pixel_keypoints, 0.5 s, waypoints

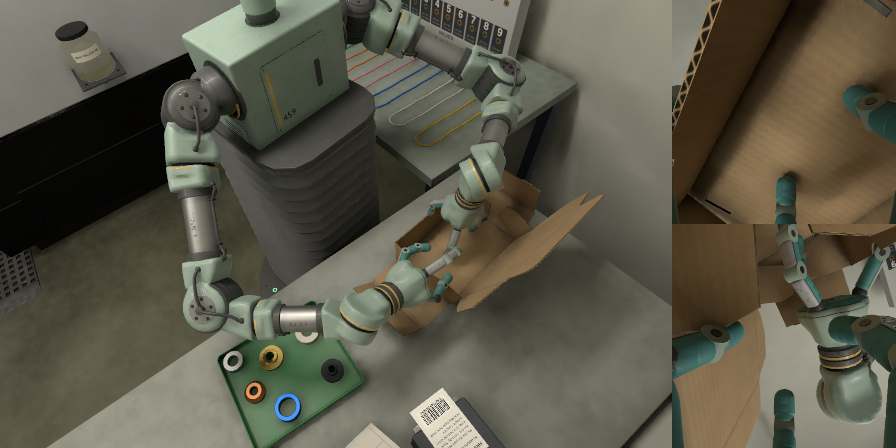R 221 75 838, 76 -39 52, -29 -92 -26, 71, tips 0 -41 146, 39 22 147, -38 22 146. L 284 19 999, 0 49 87, 98 -19 11, 97, tips 0 56 147, 49 -28 146, -51 -27 146. Base. Camera 869, -12 -58 -80

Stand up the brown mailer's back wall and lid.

R558589536605581523586520548t500489501i500500500m500500500 L626476505637505506589520505t500501500i497501500m499500501 B500500500
